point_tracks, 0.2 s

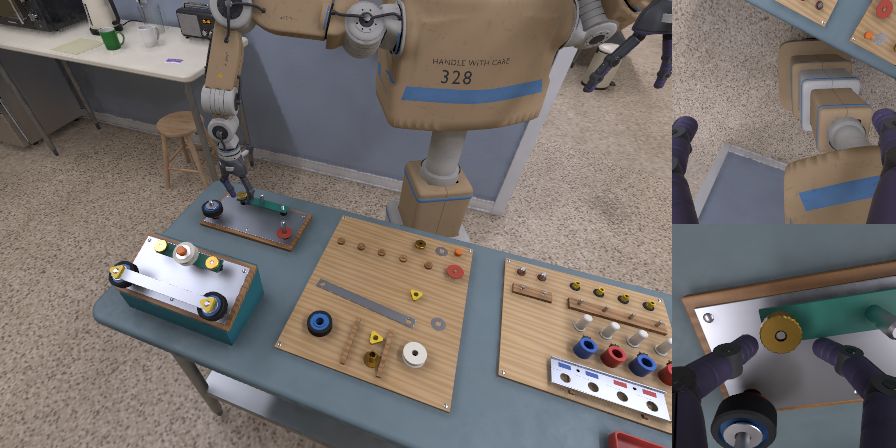R -290 -83 1095, -1 72 70, 85 38 -38, 40, tips 0 -27 146, 0 29 147. L 572 -277 715, 0 70 71, -99 8 -8, 126, tips 0 75 146, 0 -74 147. Base. Camera 1653, 0 -70 -71
0: (231.3, 162.5, 1.012)
1: (231.5, 192.2, 1.107)
2: (246.4, 199.1, 1.084)
3: (0.000, -0.027, 0.146)
4: (0.000, 0.029, 0.147)
10: (664.8, 14.7, 0.630)
11: (590.6, 84.2, 0.709)
12: (659.4, 80.5, 0.721)
13: (0.000, 0.075, 0.146)
14: (0.000, -0.074, 0.147)
base: (0.000, 0.000, 0.000)

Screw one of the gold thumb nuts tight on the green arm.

0: (233.1, 161.5, 1.017)
1: (232.0, 193.0, 1.105)
2: (249.9, 194.9, 1.100)
3: (0.000, -0.028, 0.146)
4: (0.000, 0.026, 0.146)
10: (665.4, 14.7, 0.630)
11: (591.1, 84.2, 0.709)
12: (659.8, 80.6, 0.721)
